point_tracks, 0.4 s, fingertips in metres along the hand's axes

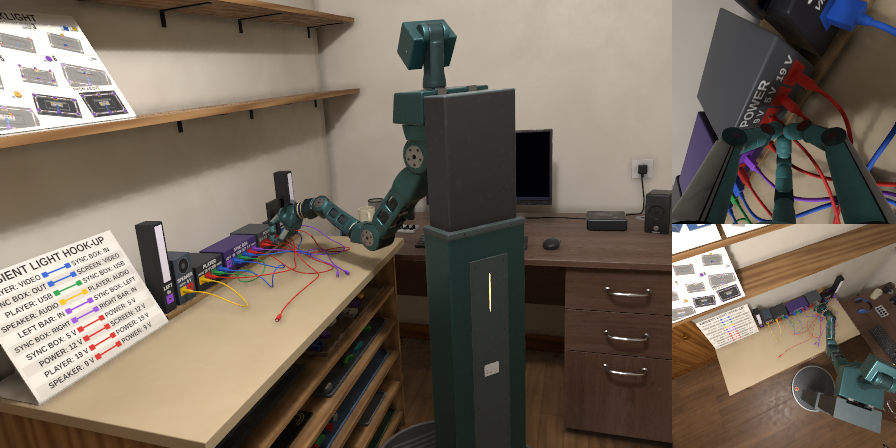R -224 58 2057, -55 71 45, 74 66 -13, 2, tips 0 -11 152, 7 4 148, -8 4 148. Base. Camera 1426, -9 -96 -25
0: (290.9, 215.5, 2.003)
1: (272.0, 236.8, 2.058)
2: (276.3, 240.8, 2.055)
3 thumb: (0.000, -0.011, 0.152)
4 index: (0.007, 0.004, 0.148)
5 middle: (-0.008, 0.004, 0.148)
base: (0.000, 0.000, 0.000)

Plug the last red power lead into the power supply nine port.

0: (288.3, 215.5, 2.007)
1: (269.4, 236.7, 2.062)
2: (273.4, 240.4, 2.060)
3 thumb: (0.000, -0.012, 0.152)
4 index: (-0.007, -0.003, 0.138)
5 middle: (0.006, -0.003, 0.139)
